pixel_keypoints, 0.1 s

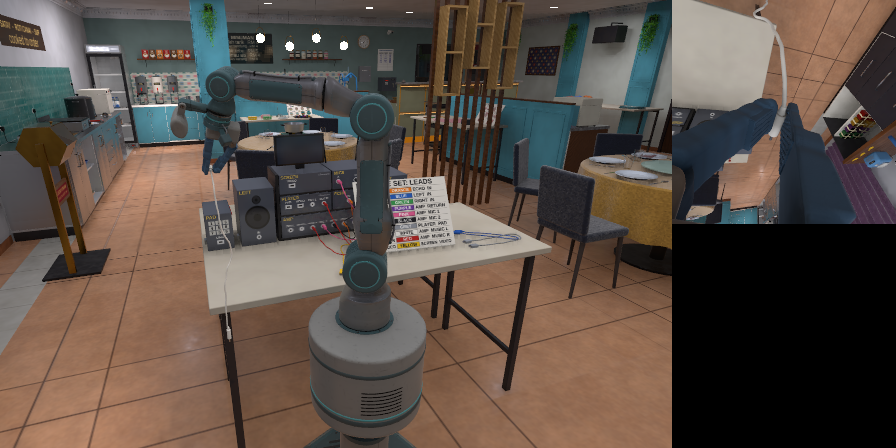R -359 -155 1142, -33 78 53, -91 -12 -39, 9. Base. Camera 1511, -1 -93 -36

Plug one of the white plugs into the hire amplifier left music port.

R380359500377418498369415501
